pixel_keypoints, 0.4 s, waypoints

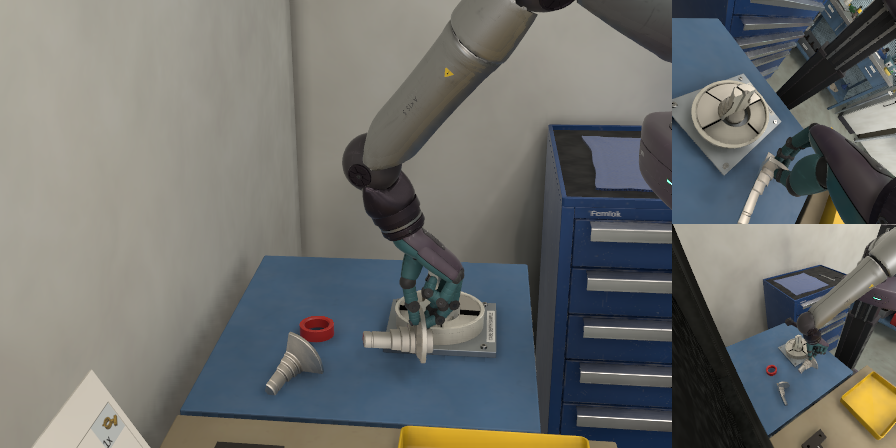R 117 128 1301, -19 94 28, 98 15 15, 1, tips 15 39 124, 24 55 125, 10 56 125, -10 42 56, -22 41 51. Base. Camera 690, -3 -93 -37

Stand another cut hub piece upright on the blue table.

R583504555533595558543605554t505532484i496484492m495484492r500500500l501500500 B500500500
